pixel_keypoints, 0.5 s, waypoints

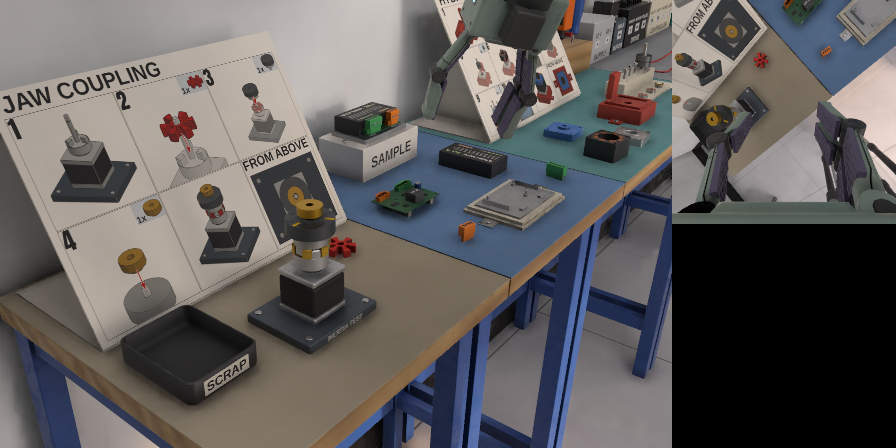R 145 -124 769, -24 74 62, 97 14 21, 74. Camera 1322, -1 -89 -45

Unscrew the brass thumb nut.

R463209497438375499498387440
